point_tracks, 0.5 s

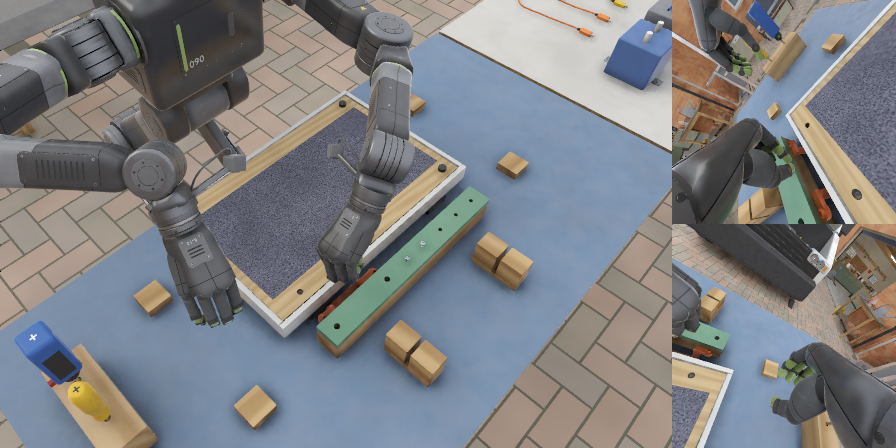R -168 111 822, 1 60 80, 51 69 -52, 30, tips 15 25 124, 21 69 125, 4 70 125, -13 70 121, -28 72 109. L 14 83 940, 12 70 71, 73 -55 41, 0, tips 15 -39 125, 17 -54 126, 7 -43 75, -10 -40 66, -21 -39 60. Base. Camera 904, 0 -60 -80
0: (207.7, 252.0, 0.726)
1: (216.5, 284.3, 0.835)
2: (229.9, 309.3, 0.809)
3: (0.015, 0.025, 0.124)
4: (0.021, 0.069, 0.125)
5: (0.004, 0.070, 0.125)
6: (-0.013, 0.070, 0.121)
7: (-0.028, 0.072, 0.109)
10: (334.5, 222.6, 0.855)
11: (347.4, 267.8, 0.944)
12: (339.0, 274.6, 0.936)
13: (0.015, -0.039, 0.125)
14: (0.017, -0.054, 0.126)
15: (0.007, -0.043, 0.075)
16: (-0.010, -0.040, 0.066)
17: (-0.021, -0.039, 0.060)
base: (0.000, 0.000, 0.000)

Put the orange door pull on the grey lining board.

0: (207.5, 252.3, 0.726)
1: (216.3, 284.5, 0.835)
2: (229.7, 309.6, 0.809)
5: (0.004, 0.069, 0.125)
6: (-0.013, 0.069, 0.121)
7: (-0.028, 0.071, 0.109)
10: (308.0, 243.5, 0.861)
11: (335.3, 283.1, 0.951)
12: (311.9, 303.4, 0.927)
13: (0.015, -0.011, 0.125)
14: (0.015, -0.082, 0.126)
